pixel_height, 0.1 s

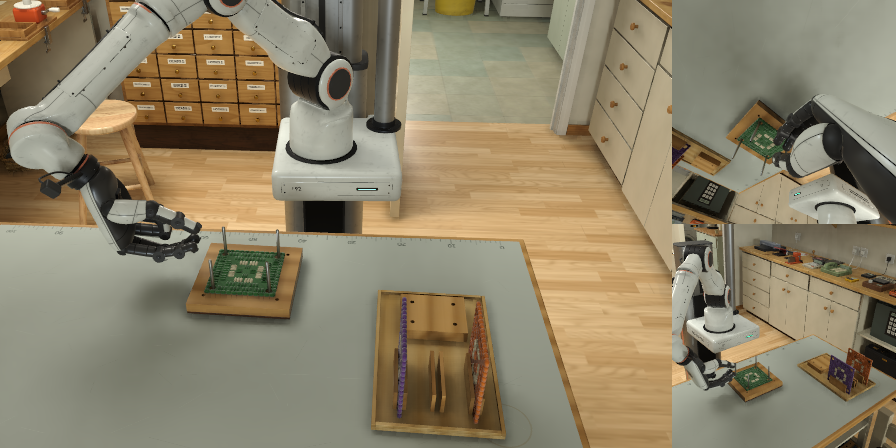R -258 669 949, 98 21 3, -21 98 3, 12, tips 21 50 177, 34 83 178, 9 83 178, -14 58 93, -30 56 84. Base. Camera 772, 0 56 83, 100 -1 0

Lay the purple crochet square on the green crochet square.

R186214148500499501502t500499500i500502500m500502500r500499501l500500500 B500500500
